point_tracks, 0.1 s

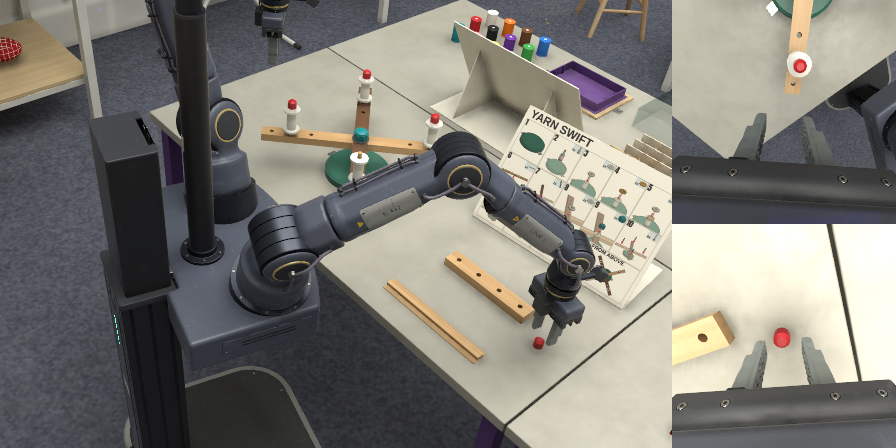R 429 221 1632, -7 75 66, 43 62 -66, 38. L -147 -403 1880, -7 75 66, -6 66 -75, 38. Base. Camera 1260, 7 -75 -66
0: (558.5, 289.8, 1.553)
1: (535.4, 320.5, 1.651)
2: (552.3, 340.3, 1.613)
10: (274.0, 6.2, 1.801)
11: (271.6, 59.2, 1.858)
12: (274.6, 47.1, 1.902)
base: (0.000, 0.000, 0.000)

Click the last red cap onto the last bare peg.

0: (554.2, 297.1, 1.568)
1: (531.5, 327.0, 1.666)
2: (548.1, 346.8, 1.628)
10: (274.1, 6.2, 1.801)
11: (271.7, 59.2, 1.858)
12: (274.7, 47.1, 1.902)
